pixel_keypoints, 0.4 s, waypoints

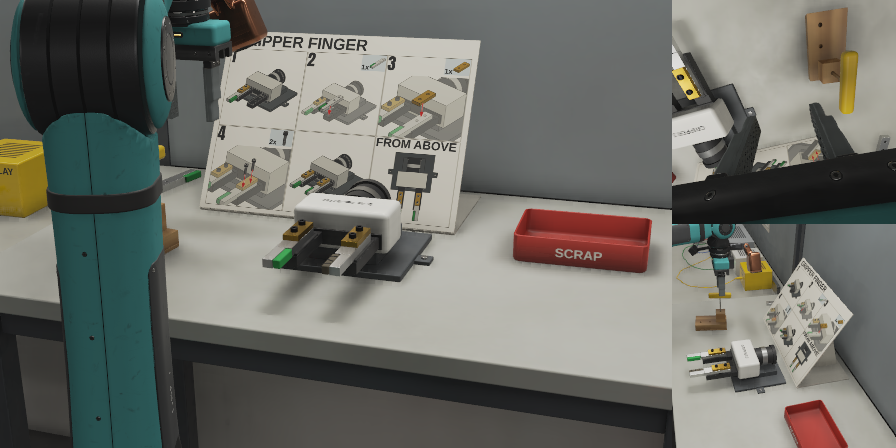R -196 -154 1406, 3 94 33, -92 -11 37, 53. Base. Camera 536, -2 -94 -34

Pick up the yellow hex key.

R298215530324346528286339530 B500500500
